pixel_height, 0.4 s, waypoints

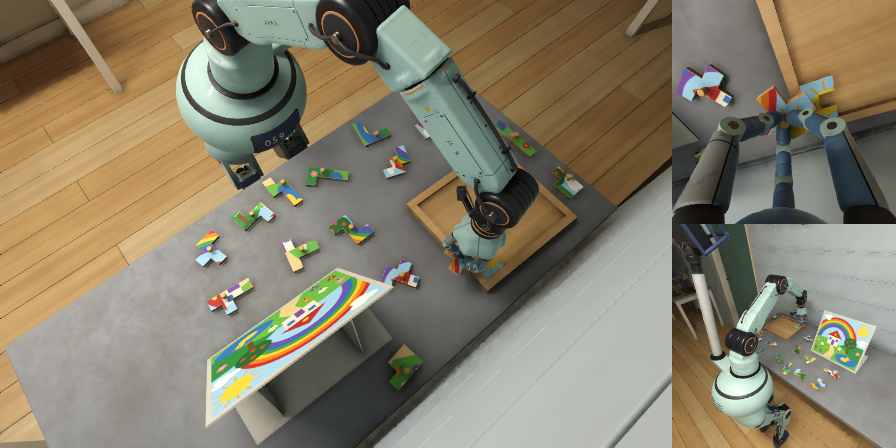R 257 846 319, 0 100 0, 97 0 -23, 8, tips 0 -12 146, 11 6 146, -10 5 146. Base. Camera 932, -2 91 42, 100 2 0

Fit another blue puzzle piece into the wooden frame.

R475248086500552500492t500504498i493496496m507496496 B500500500
